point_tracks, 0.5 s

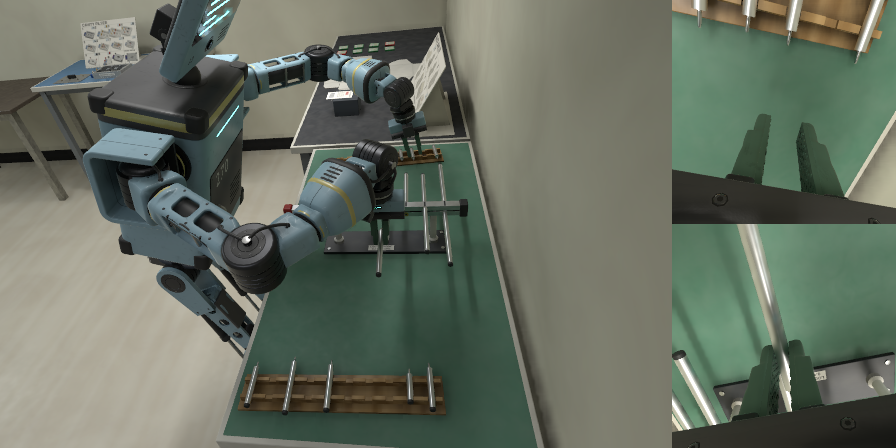R 102 34 990, 12 78 62, -99 2 16, 10. L 256 -237 1415, 33 75 57, 94 -23 -24, 24. Base. Camera 808, -12 -78 -61
0: (376.7, 194.7, 0.916)
1: (386.4, 237.7, 0.987)
2: (373.0, 237.8, 0.992)
10: (404.7, 117.7, 1.346)
11: (420.1, 148.7, 1.410)
12: (406.6, 152.3, 1.420)
base: (0.000, 0.000, 0.000)

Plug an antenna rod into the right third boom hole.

0: (398.6, 169.0, 0.966)
1: (404.7, 211.6, 1.038)
2: (396.2, 211.9, 1.042)
10: (418.7, 112.1, 1.429)
11: (434.7, 140.3, 1.491)
12: (422.1, 144.7, 1.502)
